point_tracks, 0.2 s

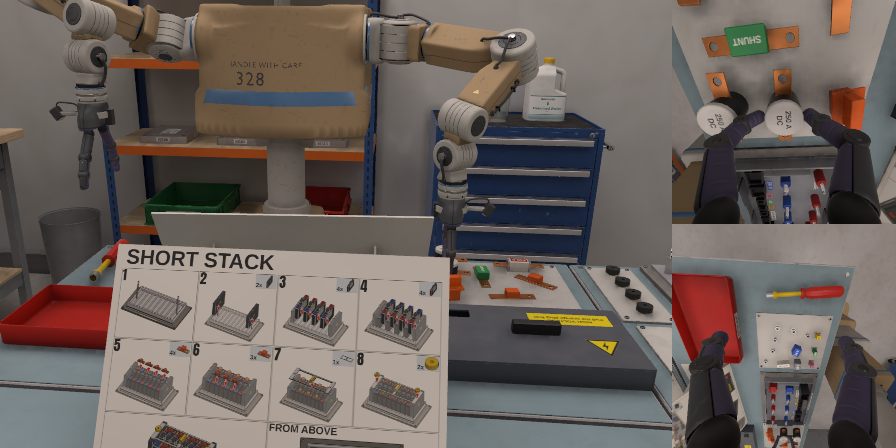R -488 -105 1275, -1 95 32, 9 -32 94, 126, tips 0 -74 146, 0 74 147. L 236 83 1303, -1 95 32, -10 32 -94, 43, tips 0 30 146, 0 -30 147. Base. Camera 537, 1 -95 -32
0: (93.0, 114.4, 1.236)
1: (83.4, 181.4, 1.206)
2: (114.9, 164.2, 1.344)
3: (0.000, -0.074, 0.146)
4: (0.000, 0.074, 0.147)
10: (450.2, 208.0, 1.265)
11: (447.3, 267.8, 1.273)
12: (445.2, 256.6, 1.333)
13: (0.000, 0.030, 0.146)
14: (0.000, -0.030, 0.147)
base: (0.000, 0.000, 0.000)

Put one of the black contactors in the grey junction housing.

0: (93.0, 114.5, 1.236)
1: (83.4, 181.5, 1.206)
2: (114.9, 164.2, 1.344)
10: (450.2, 208.0, 1.265)
11: (447.1, 266.0, 1.282)
12: (445.5, 258.0, 1.325)
13: (0.000, 0.017, 0.143)
14: (0.000, -0.011, 0.142)
